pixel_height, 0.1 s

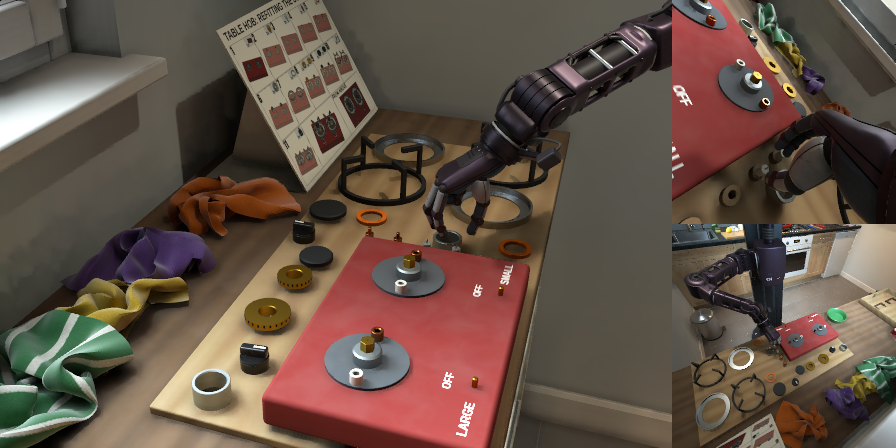R 167 510 902, 0 100 0, -100 0 -6, 26, tips 13 20 105, 20 58 105, 5 59 106, -8 34 55, -18 33 50. Base. Camera 586, 0 49 87, 100 0 0

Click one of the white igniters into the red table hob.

R457229071500500500501t500500500i500500500m500500500r500499500l500500500 B500500500
